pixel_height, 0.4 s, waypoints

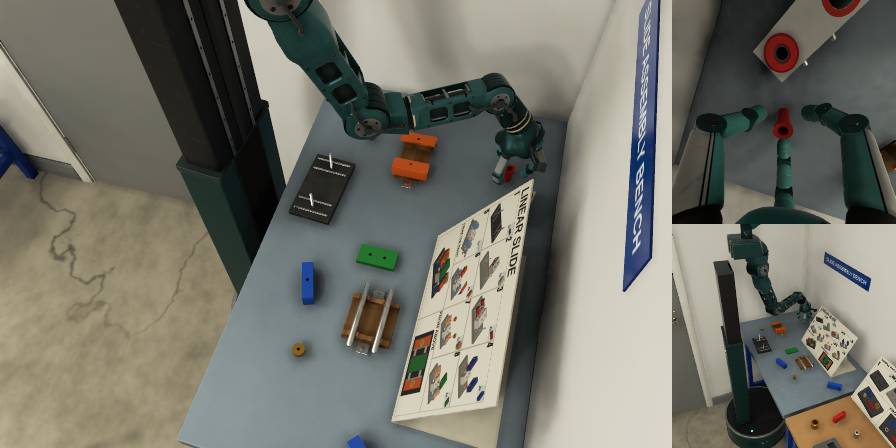R 330 1090 829, 0 100 0, -97 0 24, 47, tips 0 -32 153, 28 16 153, -27 16 153. Base. Camera 1128, -5 84 54, 100 6 0

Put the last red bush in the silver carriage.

R509169039500501500466t500516500i486492499m515492499 B500500500
